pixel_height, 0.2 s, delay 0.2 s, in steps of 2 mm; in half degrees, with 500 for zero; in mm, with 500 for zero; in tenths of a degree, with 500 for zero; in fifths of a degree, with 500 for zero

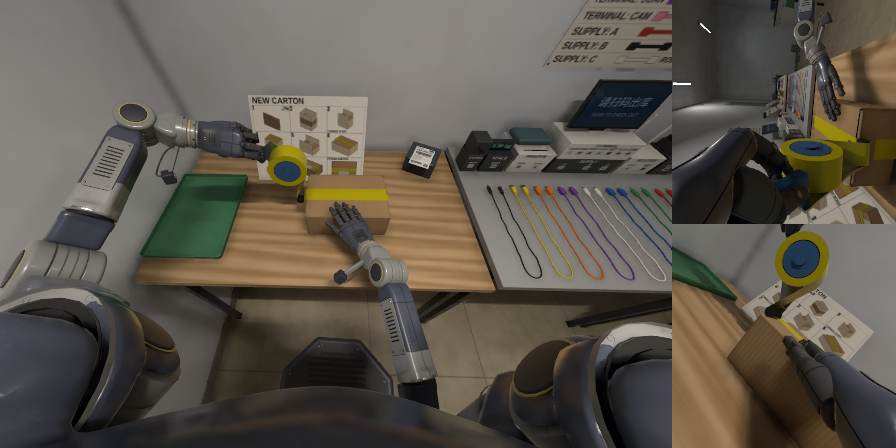R 28 618 363, -17 90 41, -37 -44 82, 30, tips 56 104 74, 27 144 96, 4 154 102, -18 145 97, -40 123 86. L -207 387 487, 45 65 61, -88 21 43, 13, tips 28 -29 124, 21 -63 126, 5 -52 122, -10 -38 114, -22 -29 91. Base. Head 3 56. Camera 1435, 0 83 56, 100 0 0

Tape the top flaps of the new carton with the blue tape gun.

R344239403495500499485t500500500i500492509m500494506r500496504l500501499 L240162507500500465487t487463483i499519493m500508495r503505495l502503497 B500500500
